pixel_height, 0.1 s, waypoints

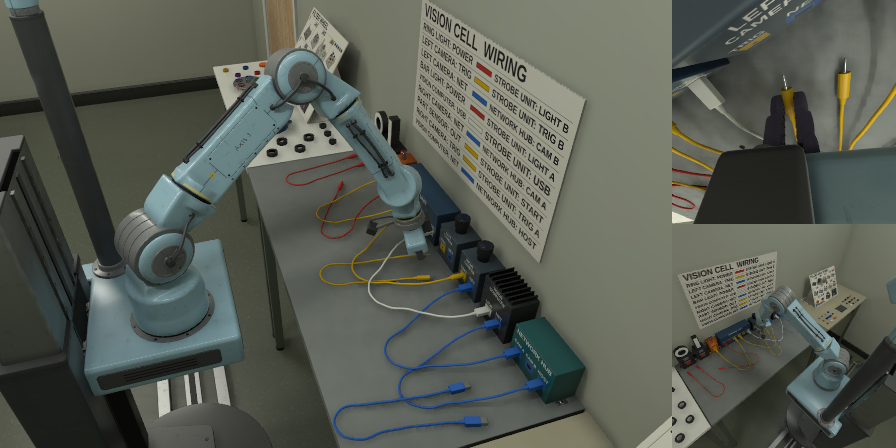R 184 831 985, 29 96 1, 4 0 -100, 10. Base. Camera 863, -1 61 80, 100 1 0

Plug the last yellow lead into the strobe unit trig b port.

R419237059501500500490 B500499500
